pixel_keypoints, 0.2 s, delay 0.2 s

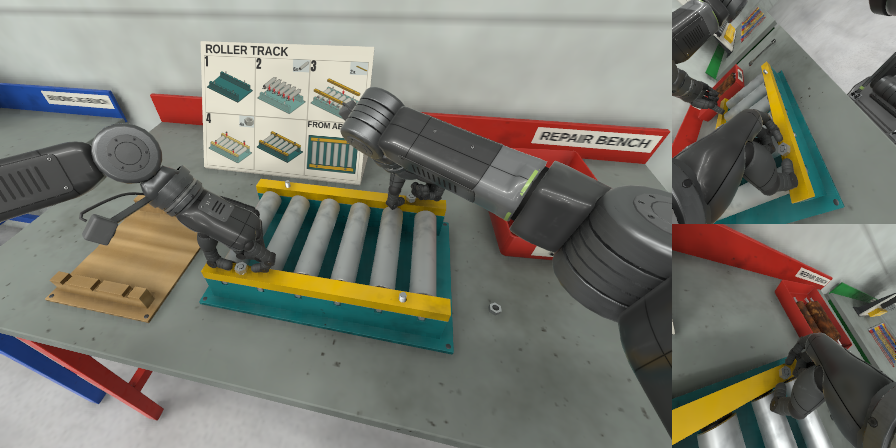R 143 -41 600, 3 71 70, 88 -35 31, 18, tips 17 24 106, 17 70 108, 7 44 72, -10 41 63, -22 40 56. L -146 73 497, 3 71 70, -99 -8 12, 17, tips 17 -24 106, 17 -70 108, 6 -43 72, -10 -40 62, -22 -40 56. Base. Camera 465, -3 -71 -70

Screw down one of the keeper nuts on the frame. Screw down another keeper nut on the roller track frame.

R584383502570475488578456514t500500500i500500500m500500502r500499503l500500502 L384485499397573485416562513t501500499i500500500m500500502r500500503l501500503 B500500500
